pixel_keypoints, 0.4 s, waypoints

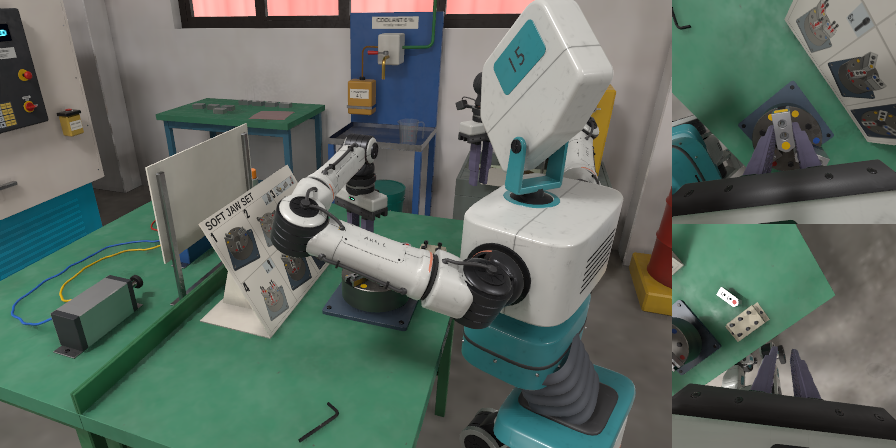R 395 -122 1345, 2 91 42, 90 -20 38, 24. L 57 74 1140, 2 90 43, -63 -32 71, 31. Base. Camera 697, -2 -91 -42

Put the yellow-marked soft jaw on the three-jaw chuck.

R645370500 L523489508520556498525560518 B500500500
